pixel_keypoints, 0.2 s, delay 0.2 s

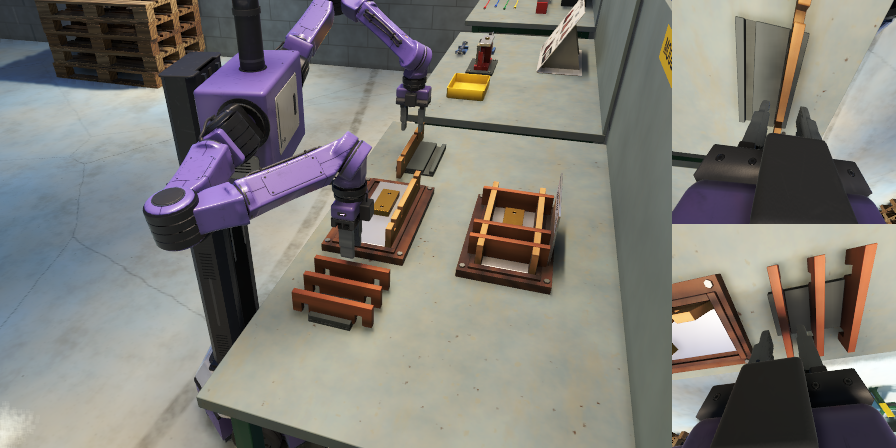R 32 46 1143, 4 84 55, -34 52 -78, 36. L 232 -296 1647, 3 84 54, -94 -16 31, 40. Base. Camera 765, -3 -84 -55

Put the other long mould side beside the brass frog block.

R513458500 L576329522564382522583385522 B500500500
